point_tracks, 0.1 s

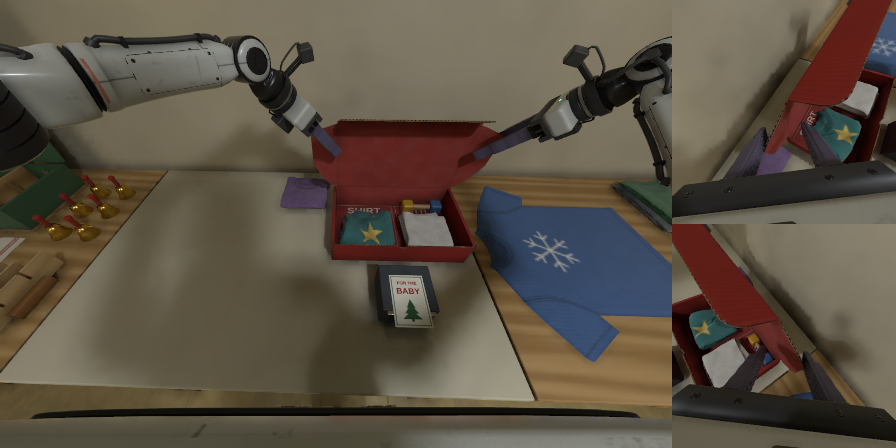R 383 -194 569, -41 16 90, 71 -57 42, 67. L -22 -206 580, 47 22 85, 59 64 -49, 63. Base. Head 0 50. Camera 550, 0 -64 -77
0: (544.9, 119.4, 0.461)
1: (478.3, 154.0, 0.550)
2: (492.6, 139.5, 0.587)
10: (297.8, 114.1, 0.477)
11: (335.9, 151.1, 0.559)
12: (317.5, 136.2, 0.600)
base: (0.000, 0.000, 0.000)
head: (-0.001, 0.872)

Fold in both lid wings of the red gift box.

0: (543.1, 120.1, 0.458)
1: (477.7, 154.7, 0.551)
2: (491.6, 141.3, 0.583)
10: (301.0, 115.7, 0.471)
11: (336.9, 152.3, 0.558)
12: (319.1, 138.0, 0.594)
head: (-0.002, 0.870)
